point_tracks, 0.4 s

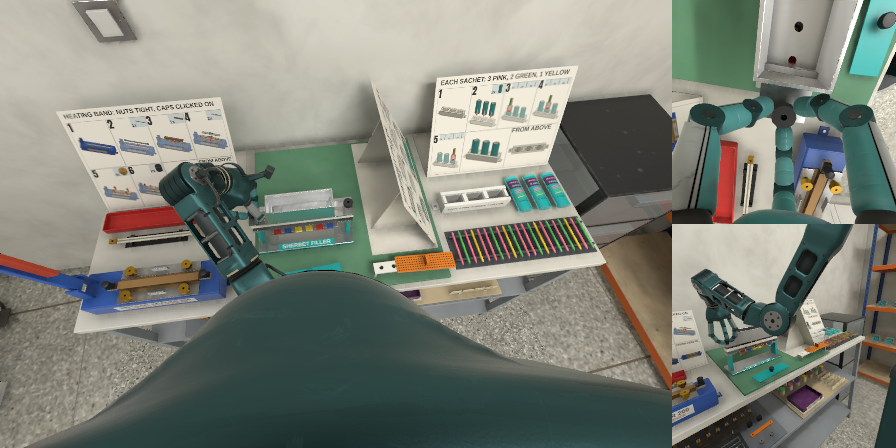R -210 -29 763, 16 43 89, -21 89 -40, 24, tips 0 -21 152, 17 10 151, -18 11 151. Base. Head -7 62. Camera 823, 0 -47 -88
0: (228.7, 185.3, 0.657)
1: (253.9, 203.6, 0.772)
2: (248.3, 219.1, 0.754)
3: (0.000, -0.021, 0.152)
4: (0.017, 0.010, 0.151)
5: (-0.018, 0.011, 0.151)
base: (0.000, 0.000, 0.000)
head: (-0.121, 1.082)

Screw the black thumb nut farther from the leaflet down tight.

0: (228.8, 184.4, 0.659)
1: (253.3, 207.6, 0.768)
2: (249.2, 215.2, 0.760)
3: (0.000, 0.006, 0.137)
4: (-0.014, -0.008, 0.129)
5: (0.013, -0.007, 0.129)
